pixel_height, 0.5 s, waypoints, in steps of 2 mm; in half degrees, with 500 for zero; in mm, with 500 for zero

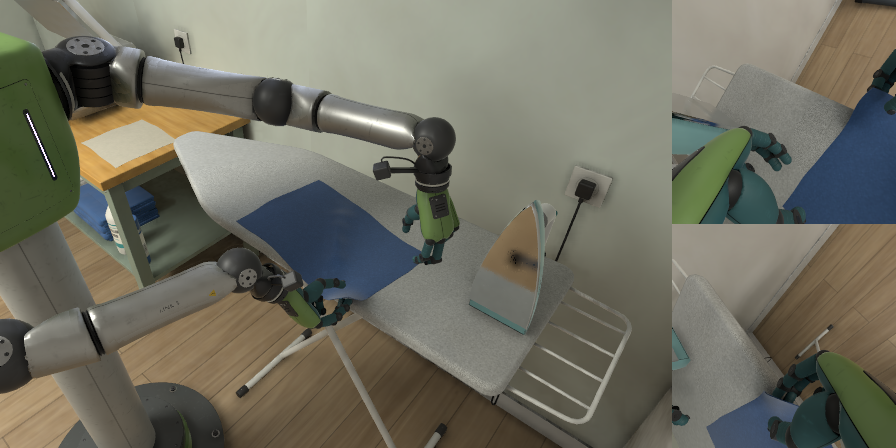R 13 679 621, 71 25 66, 18 84 -51, 18, tips 15 30 124, 24 62 126, 6 63 125, -10 40 66, -22 39 60. L 154 623 706, -19 89 41, -38 -45 81, 49, tips 15 -15 124, 24 -79 125, 7 -79 125, -10 -40 66, -22 -39 60. Camera 1590, 0 63 77, 100 0 0

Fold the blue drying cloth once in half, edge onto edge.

R340293455500500500482t500509501i500487500m500489500r500500500l500500500 L413241483500500500501t500500500i500500500m500501500l500500500
